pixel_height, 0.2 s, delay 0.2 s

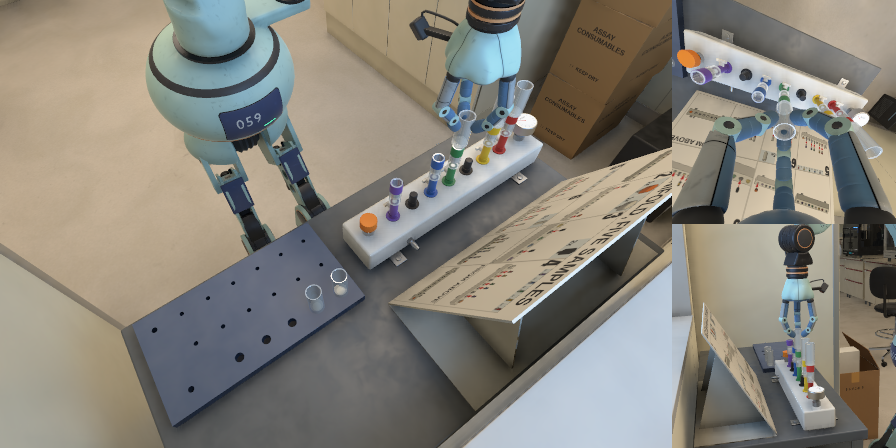R 169 411 451, 1 100 -1, 91 -1 41, 17, tips 0 -16 146, 14 8 146, -16 9 146. Base. Camera 592, -5 83 55, 100 5 0

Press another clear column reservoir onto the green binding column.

R462125169500500500485t499515492i480491488m522488486 B500500500
